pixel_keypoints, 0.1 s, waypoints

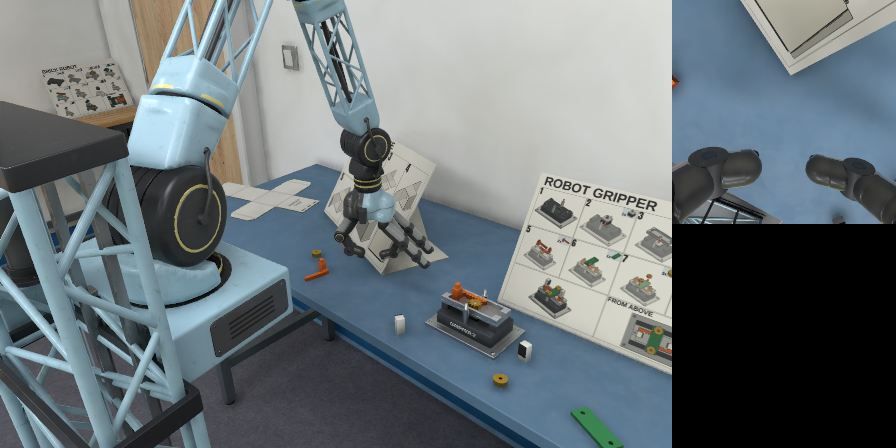R 84 74 1250, 9 87 48, 96 6 -28, 32, tips 0 -29 158, 30 125 157, 0 27 160, -30 125 157. Base. Camera 717, -6 -89 -44

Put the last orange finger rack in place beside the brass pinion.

R501473546496534550515545534t500500500i500500500m500500500r500499500 B500500500
